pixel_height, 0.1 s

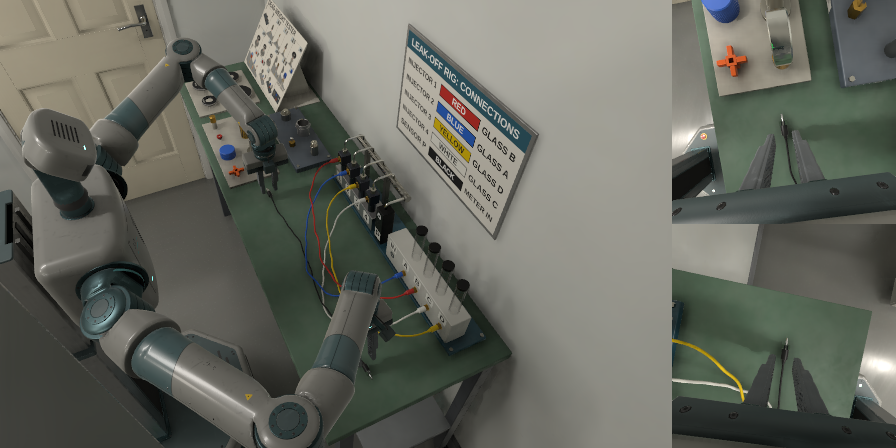R 65 1081 495, 6 99 -12, -88 0 -47, 29. L -225 1080 1082, -5 99 13, 92 0 40, 29. Base. Camera 1129, 0 76 65, 100 1 0

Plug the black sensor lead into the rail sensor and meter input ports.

R364357045500501500500 L268187046500500500500 B500500500
